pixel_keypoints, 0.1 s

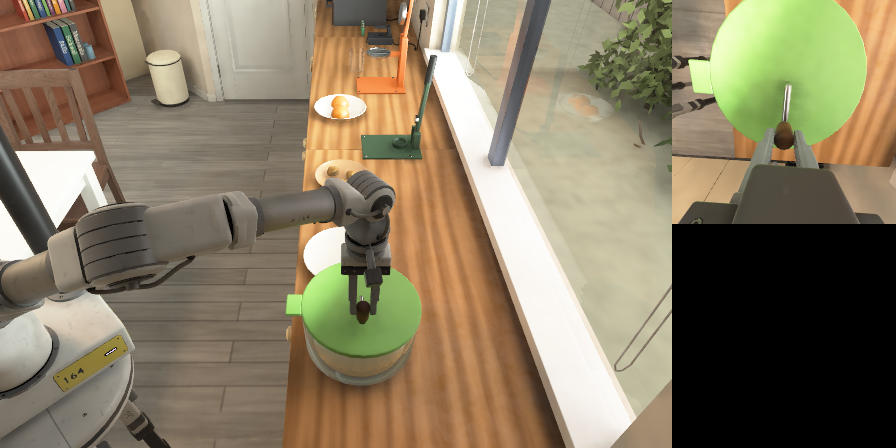R 49 151 853, 0 79 61, 100 1 -1, 24. Camera 1786, 0 -75 -66

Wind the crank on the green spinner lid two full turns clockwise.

R521554510514624511524628508
